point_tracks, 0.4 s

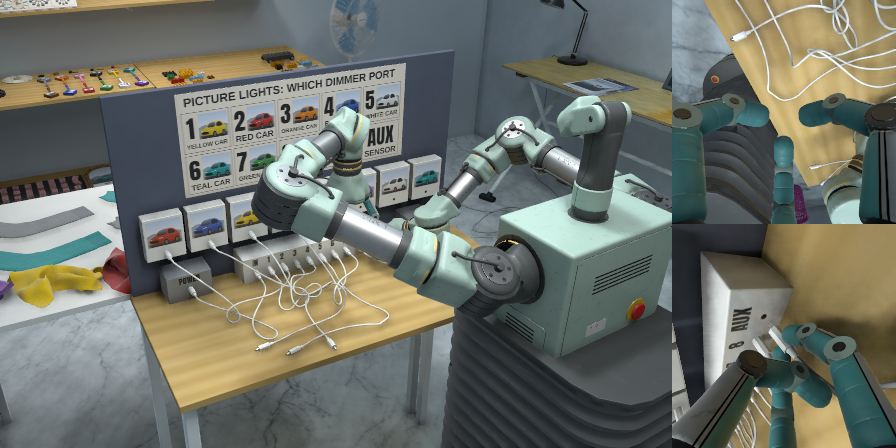R 112 60 1779, -48 28 83, 14 96 -24, 19, tips 0 28 102, 8 2 147, -15 6 150. L 22 24 1442, 0 89 47, -59 -38 72, 28, tips 0 22 132, 19 -11 133, -19 -11 133. Base. Camera 924, 0 -88 -47
0: (403.1, 233.5, 1.679)
1: (376.2, 238.5, 1.783)
2: (378.5, 252.9, 1.774)
3: (0.000, 0.028, 0.102)
4: (0.008, 0.002, 0.147)
5: (-0.015, 0.006, 0.150)
10: (346.0, 183.0, 1.386)
11: (338.8, 229.7, 1.459)
12: (352.1, 238.4, 1.424)
13: (0.000, 0.022, 0.132)
14: (0.019, -0.011, 0.133)
15: (-0.019, -0.011, 0.133)
base: (0.000, 0.000, 0.000)

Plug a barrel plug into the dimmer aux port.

0: (402.3, 232.9, 1.683)
1: (376.0, 240.8, 1.785)
2: (377.4, 249.8, 1.779)
3: (0.000, 0.029, 0.102)
4: (-0.002, 0.001, 0.142)
5: (-0.007, 0.004, 0.147)
10: (346.2, 183.1, 1.386)
11: (338.9, 229.8, 1.459)
12: (352.2, 238.5, 1.424)
13: (0.000, 0.023, 0.133)
